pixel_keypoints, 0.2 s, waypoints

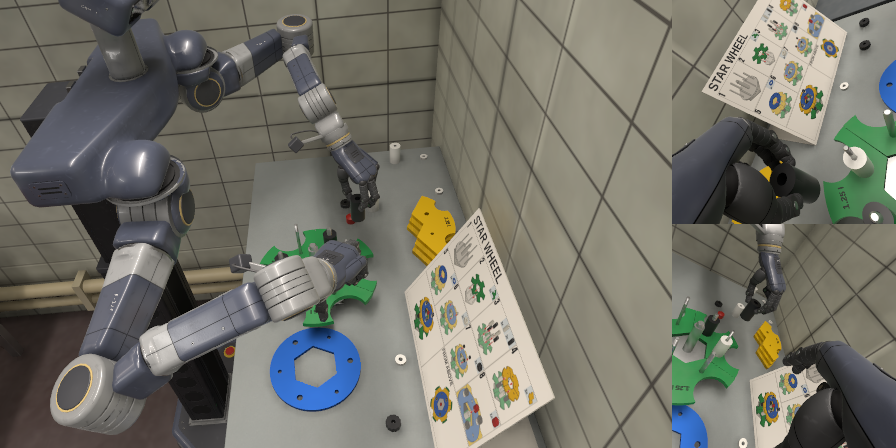R 3 105 844, 16 56 81, 40 -79 47, 96, tips 15 -12 123, 24 106 124, 6 106 126, -10 40 66, -21 39 60. L 49 -53 1136, 7 72 69, -73 -43 52, 25, tips 15 -26 124, 24 -66 125, 6 -67 125, -10 -42 56, -22 -41 51. Base. Camera 974, -7 -72 -69

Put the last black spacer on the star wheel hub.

R488535500t500500500i500500500m500500500r500500500l500500500 L508415459506474459515482465t502478493i498513496m500510496r500500501l500500500 B500500500
